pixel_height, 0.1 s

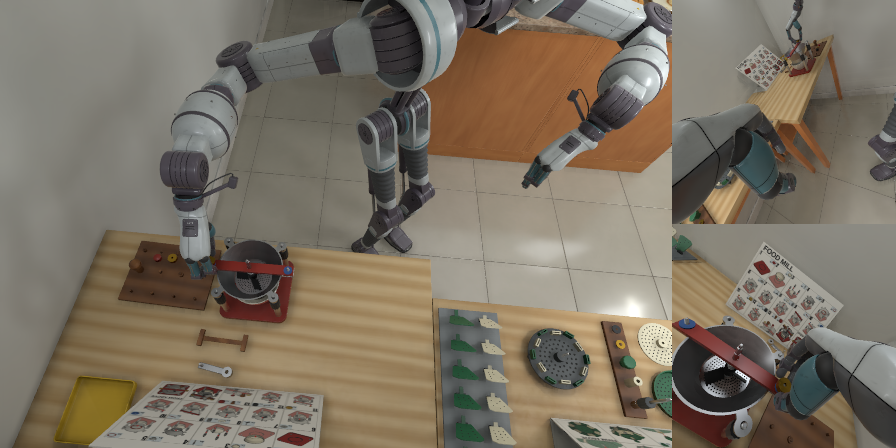R -292 928 421, -1 100 1, -2 1 -100, 24, tips 21 35 153, 34 80 154, 8 80 154. L 588 887 667, -3 100 1, 78 2 62, 23, tips 21 -28 153, 22 -88 154, 9 -54 93. Base. Camera 1113, 3 87 50, 100 -3 0

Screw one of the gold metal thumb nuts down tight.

R208259186499455499501t500501500i500500500m500501500 L533177225500500500501t500500500i500500500m500500500 B500500500
